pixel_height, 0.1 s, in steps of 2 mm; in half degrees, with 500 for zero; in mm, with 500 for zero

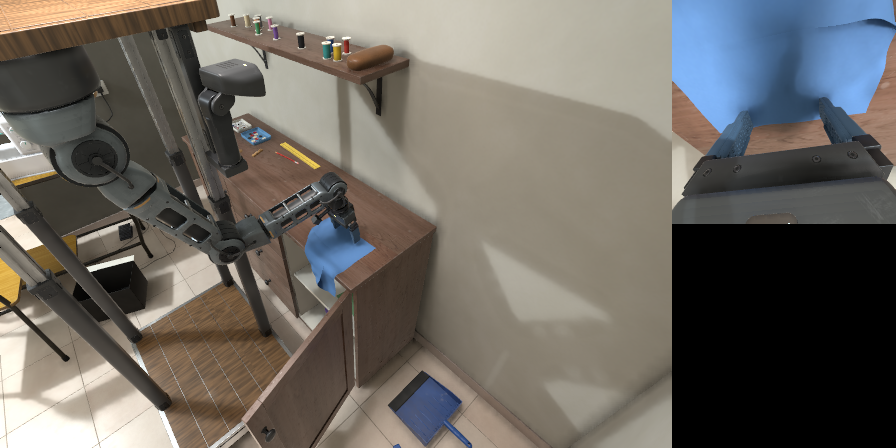R -7 829 876, 16 98 13, -64 0 77, 94. Camera 1650, -4 67 74, 100 5 0

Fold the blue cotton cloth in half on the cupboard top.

R345231408
